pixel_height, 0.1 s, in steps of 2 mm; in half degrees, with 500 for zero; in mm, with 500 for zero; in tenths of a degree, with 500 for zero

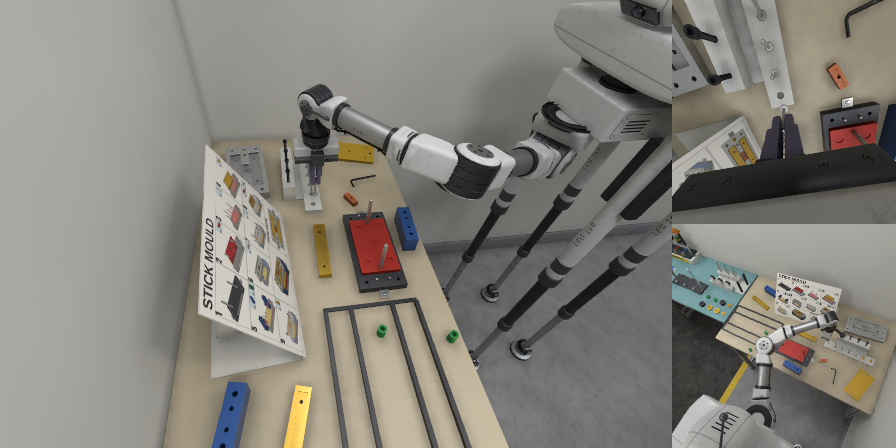R -26 587 695, 0 100 0, 99 0 17, 4. Base. Camera 1564, 4 74 67, 100 -5 0

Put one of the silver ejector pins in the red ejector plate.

R323187491500495500496 B500500500
